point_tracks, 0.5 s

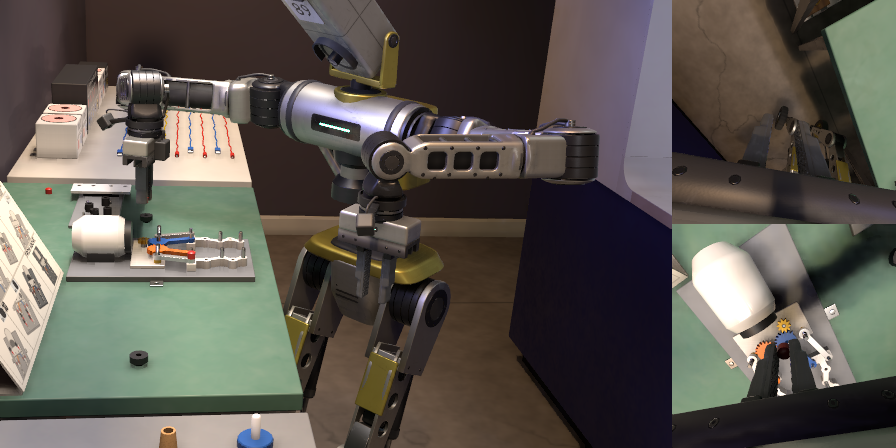R -367 -54 1660, -8 94 33, 12 -32 94, 14. L 56 100 1291, -7 94 33, -86 -23 47, 26. Base. Camera 1547, 7 -94 -33
0: (143.6, 133.6, 1.620)
1: (140.2, 197.3, 1.645)
2: (145.9, 192.1, 1.676)
10: (379.6, 214.2, 1.251)
11: (359.2, 286.3, 1.302)
12: (386.3, 294.5, 1.281)
base: (0.000, 0.000, 0.000)

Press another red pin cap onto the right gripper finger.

0: (197.9, 157.8, 1.598)
1: (195.1, 221.5, 1.626)
2: (198.2, 216.9, 1.651)
10: (379.6, 213.7, 1.251)
11: (359.1, 285.8, 1.302)
12: (386.2, 294.0, 1.280)
